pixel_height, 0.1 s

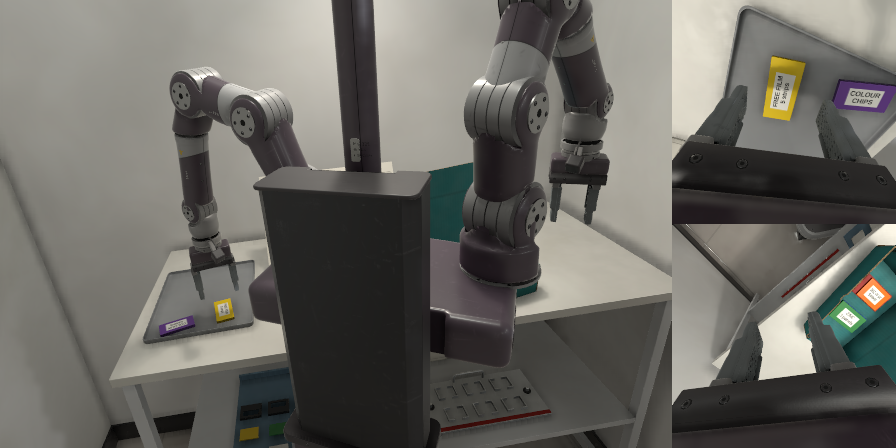R 439 379 799, -1 100 -1, -93 -1 38, 50. L -350 573 939, 0 100 -1, -94 0 -34, 75. Base. Camera 659, -4 41 91, 100 9 0

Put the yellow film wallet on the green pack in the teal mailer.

R570214280 L219291071500501500489 B500500500
